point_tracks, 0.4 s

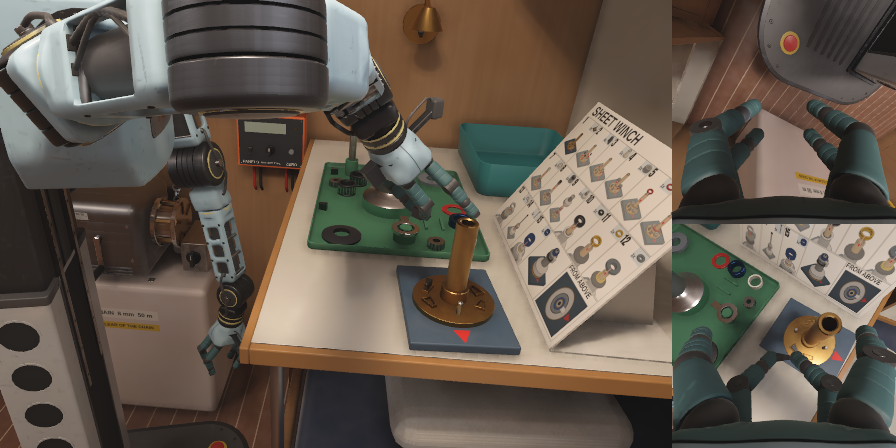R 131 -37 725, 49 55 68, 52 44 -73, 112, tips 19 -80 124, 19 80 124, -19 15 133, -19 -15 134. L -285 344 1230, -25 86 44, -81 7 -59, 46, tips 19 31 131, 19 -31 131, -19 -31 131, -19 31 131. Base. Camera 1358, 5 -88 -47
0: (390.4, 144.3, 0.644)
1: (396.6, 181.0, 0.773)
2: (455.8, 217.0, 0.677)
3: (0.019, -0.080, 0.124)
4: (0.019, 0.080, 0.124)
5: (-0.019, 0.015, 0.133)
6: (-0.019, -0.015, 0.134)
10: (228.1, 323.9, 1.177)
11: (208.0, 364.2, 1.211)
12: (233.1, 357.9, 1.250)
13: (0.019, 0.031, 0.131)
14: (0.019, -0.031, 0.131)
15: (-0.019, -0.031, 0.131)
16: (-0.019, 0.031, 0.131)
base: (0.000, 0.000, 0.000)

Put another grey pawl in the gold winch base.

0: (397.4, 223.2, 0.650)
1: (409.8, 249.2, 0.775)
2: (461.7, 297.1, 0.672)
5: (-0.019, 0.006, 0.130)
6: (-0.019, -0.006, 0.131)
10: (228.1, 323.9, 1.177)
11: (208.0, 364.3, 1.211)
12: (233.1, 358.0, 1.250)
14: (0.019, -0.031, 0.132)
15: (-0.019, -0.031, 0.132)
16: (-0.019, 0.032, 0.132)
